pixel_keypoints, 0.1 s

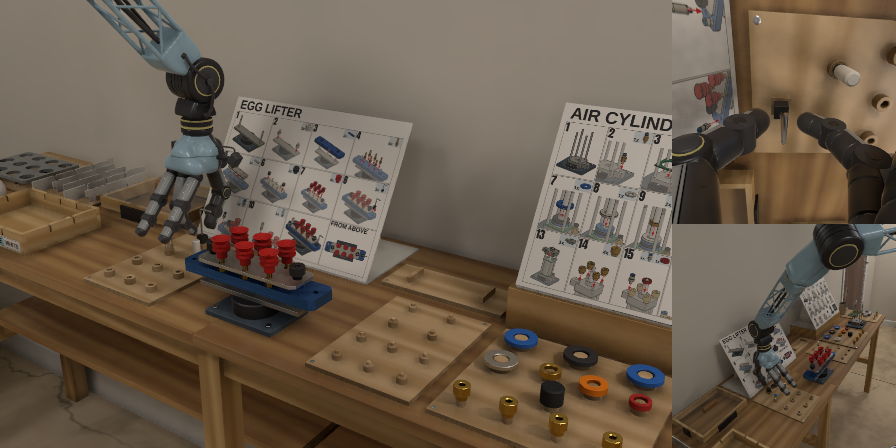R -264 -5 1497, -2 95 32, -57 25 -78, 26, tips 0 -26 175, 30 121 160, 0 23 177, -30 121 160. Base. Camera 1381, -1 -93 -36

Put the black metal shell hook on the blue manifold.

R363413503372498501359504506t500505499i500502498m500492498r500502498 B500500500
